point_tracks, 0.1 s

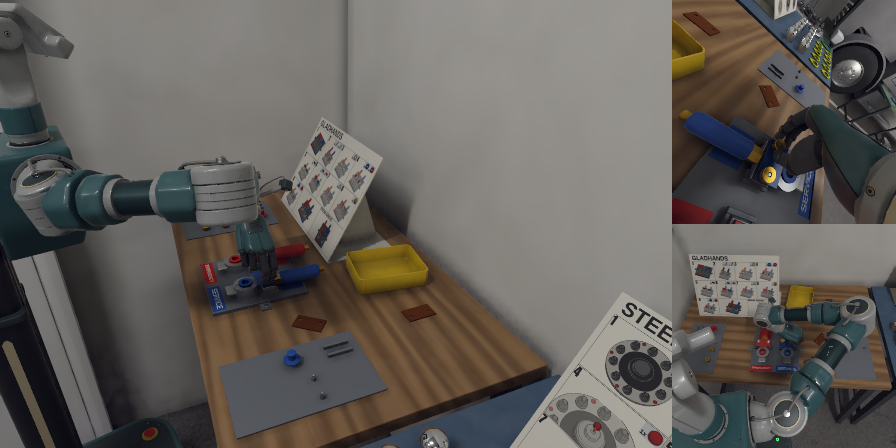R -159 112 1067, 1 89 46, 39 42 -82, 10, tips 15 34 124, 24 62 125, 6 57 124, -10 43 56, -22 42 51. Base. Camera 1530, -1 -89 -46
0: (260.2, 225.5, 1.012)
1: (262.9, 269.4, 1.079)
2: (266.4, 276.1, 1.054)
3: (0.015, 0.034, 0.124)
4: (0.024, 0.062, 0.125)
5: (0.006, 0.057, 0.124)
6: (-0.010, 0.043, 0.056)
7: (-0.022, 0.042, 0.051)
base: (0.000, 0.000, 0.000)

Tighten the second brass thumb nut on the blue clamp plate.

0: (261.2, 225.2, 1.012)
1: (264.4, 270.3, 1.075)
2: (267.1, 274.6, 1.059)
3: (0.015, 0.037, 0.123)
4: (0.023, 0.060, 0.124)
6: (-0.011, 0.043, 0.056)
